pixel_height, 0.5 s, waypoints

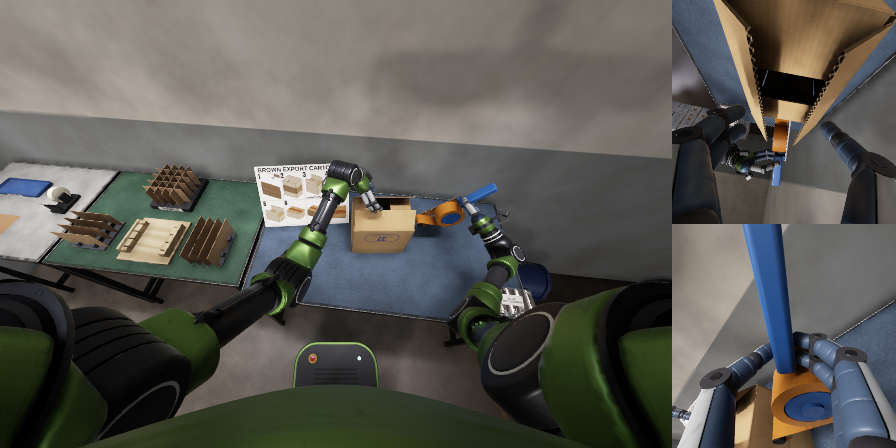R 506 687 539, -9 17 98, 73 69 -5, 16, tips 0 -17 145, 12 16 146, -12 16 146. L 149 669 544, 57 82 -6, 0 8 100, 83, tips 0 50 146, 12 -50 147, -12 -50 147. Base. Head 0 57. Camera 960, 0 84 54, 100 0 0

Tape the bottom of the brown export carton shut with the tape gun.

R459203265508498504485t500520491i500485494m500476489 L372208223498499500492t500499500i500503500m500509500 B500500500 E501500
